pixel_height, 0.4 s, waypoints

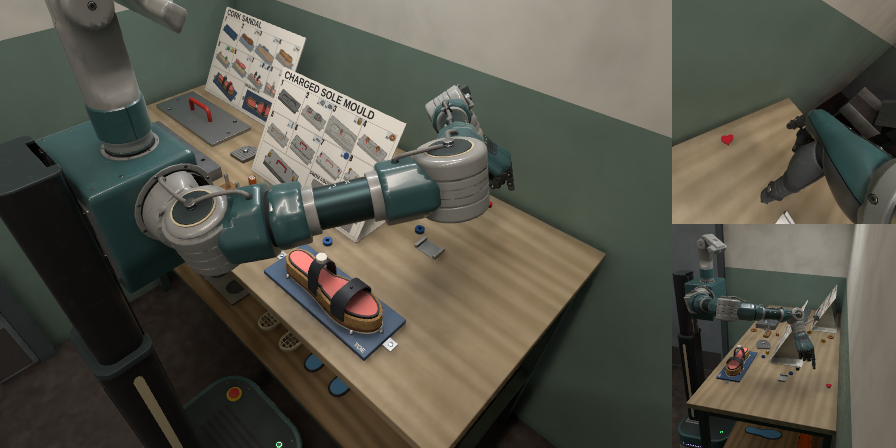R 333 623 819, 5 98 17, 96 0 -29, 72, tips 15 -12 123, 16 106 124, 6 44 74, -9 40 66, -21 39 59. Base. Camera 772, 0 68 74, 100 1 0

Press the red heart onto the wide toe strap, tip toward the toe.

R489178122511498496478t500516500i500485502m500500500r500500500l500500500 B500500500
